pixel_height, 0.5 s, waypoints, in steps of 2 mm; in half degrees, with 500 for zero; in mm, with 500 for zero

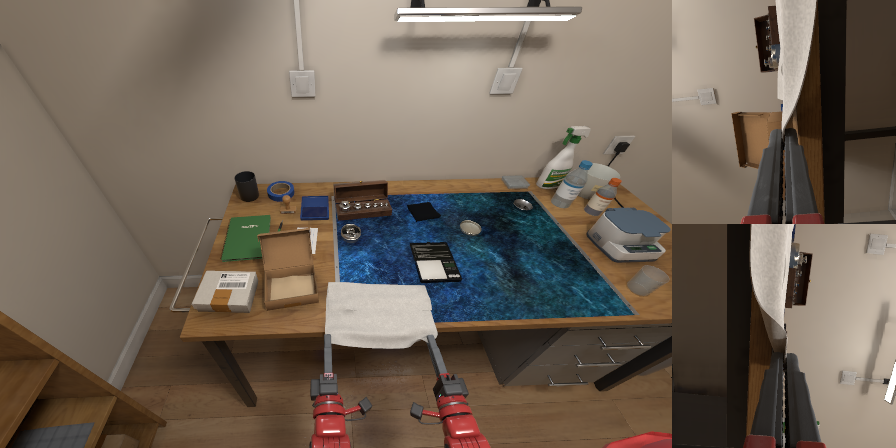R 244 737 343, -8 3 100, 0 -100 3, 2. L -22 735 344, -4 3 100, 0 100 -3, 2. Camera 1502, 0 68 73, 100 0 0

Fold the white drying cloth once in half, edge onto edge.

R430339386500500500498 L326338387500500500498
